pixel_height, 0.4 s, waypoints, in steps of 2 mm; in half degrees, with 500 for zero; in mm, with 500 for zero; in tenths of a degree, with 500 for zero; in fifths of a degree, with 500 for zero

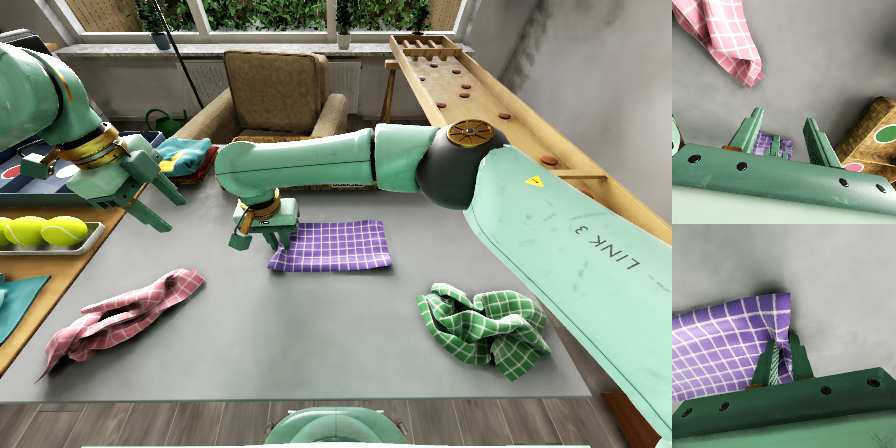R -125 423 279, 6 100 0, -100 6 -1, 17. L -301 305 269, 18 98 0, 0 0 100, 54. Base. Head 0 52. Camera 1206, 0 78 62, 100 0 0

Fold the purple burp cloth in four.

R282243390500500498489 L169211450 B500500500 E500500
